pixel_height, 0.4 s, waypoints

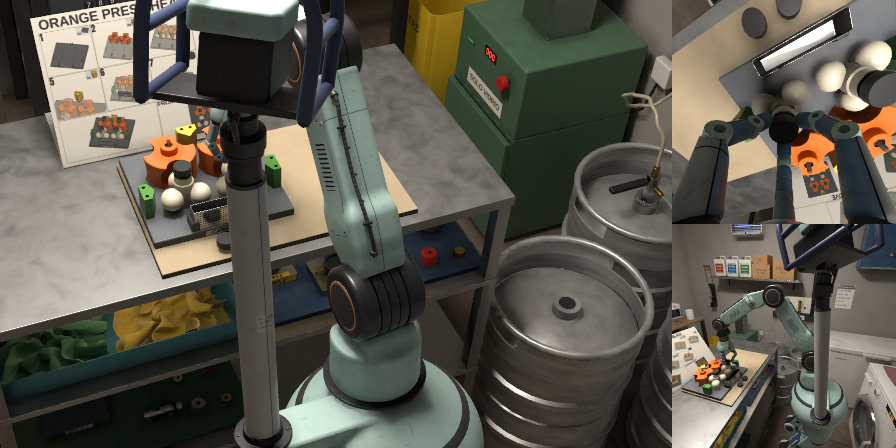R -129 1321 1583, 1 100 0, -84 1 55, 30, tips 0 -23 146, 20 11 146, -20 12 147. Base. Camera 1444, 3 69 73, 100 -4 0

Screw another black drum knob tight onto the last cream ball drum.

R236152124501602500485t500508497i488494495m512493494
